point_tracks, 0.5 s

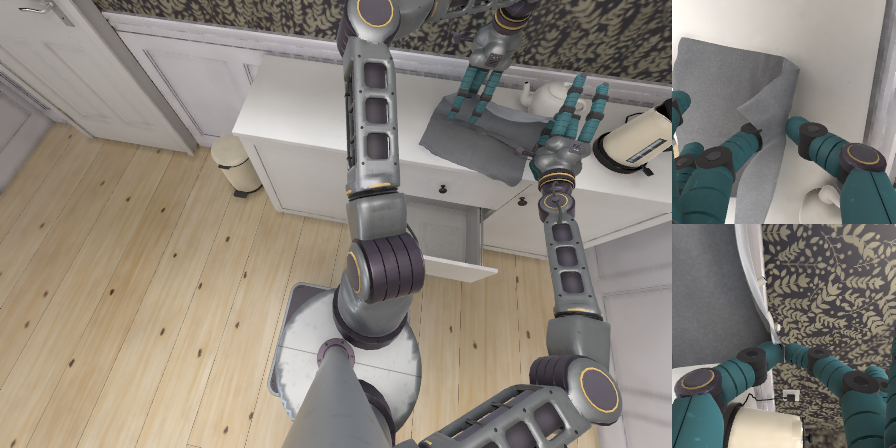R 721 -337 886, 33 -86 40, 2 -42 -91, 0, tips 0 -17 230, 37 142 224, 0 10 231, -37 124 232. L 472 -487 962, 3 25 97, 27 -94 23, 0, tips 0 16 233, 37 -125 232, 0 -10 236, -37 -124 232. Camera 1735, 0 -37 -93
0: (555.0, 147.5, 0.838)
1: (552.6, 122.7, 0.895)
2: (557.2, 118.0, 0.877)
3: (0.000, -0.017, 0.230)
4: (0.037, 0.142, 0.224)
5: (0.000, 0.010, 0.231)
6: (-0.037, 0.124, 0.232)
10: (484.7, 58.0, 0.846)
11: (468.1, 84.1, 0.964)
12: (467.2, 88.7, 0.959)
13: (0.000, 0.016, 0.233)
14: (0.037, -0.125, 0.232)
15: (0.000, -0.010, 0.236)
16: (-0.037, -0.124, 0.232)

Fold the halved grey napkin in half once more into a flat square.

0: (552.1, 138.0, 0.865)
1: (552.4, 115.4, 0.922)
2: (556.9, 110.7, 0.904)
3: (0.000, -0.010, 0.227)
5: (0.000, 0.001, 0.227)
6: (-0.037, 0.125, 0.232)
10: (484.8, 54.8, 0.881)
11: (468.6, 81.0, 0.999)
12: (467.8, 85.3, 0.994)
13: (0.000, -0.001, 0.227)
14: (0.037, -0.124, 0.232)
15: (0.000, 0.013, 0.225)
